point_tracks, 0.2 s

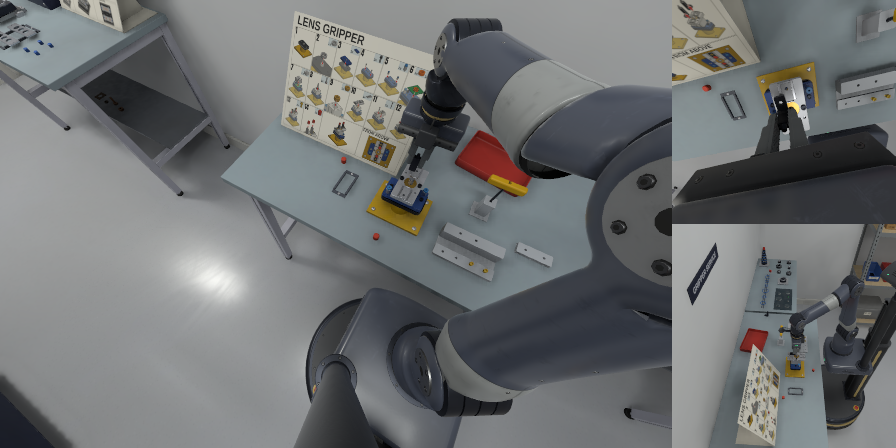R 177 -142 545, -1 44 90, 89 41 -19, 15. Base. Head 30 64. Camera 611, 0 -44 -90
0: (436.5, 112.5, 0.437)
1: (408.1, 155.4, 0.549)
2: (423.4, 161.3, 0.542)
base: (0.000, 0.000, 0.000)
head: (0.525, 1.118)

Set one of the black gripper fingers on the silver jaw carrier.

0: (440.3, 117.3, 0.450)
1: (413.6, 158.6, 0.561)
2: (425.9, 163.8, 0.555)
head: (0.523, 1.117)
